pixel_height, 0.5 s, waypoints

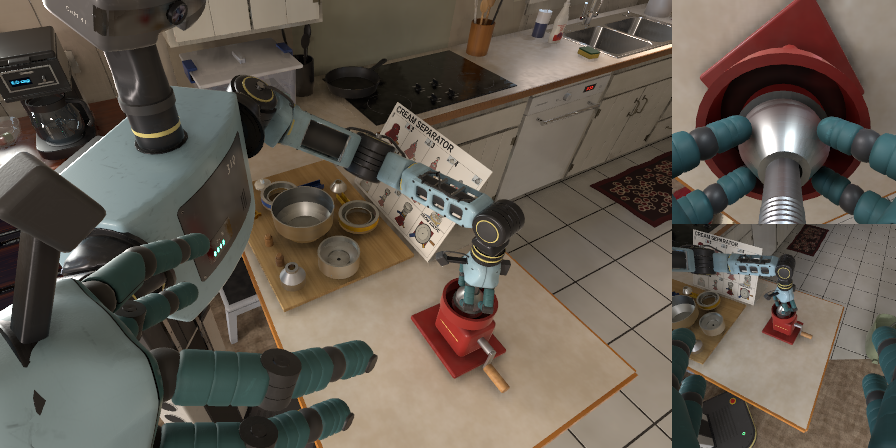R -50 204 130, 55 53 65, 78 -4 -63, 112, tips 19 -66 131, 19 66 131, -19 66 131, -19 -66 131. L 286 711 517, 0 100 0, 17 0 99, 35, tips 19 26 111, 19 -26 112, -19 -25 112, -19 26 112. Base. Camera 864, 0 69 72, 100 0 0

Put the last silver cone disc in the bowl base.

R251322660 L469297152500500500520t500510508i500490508m500490508r500511508 B500500500
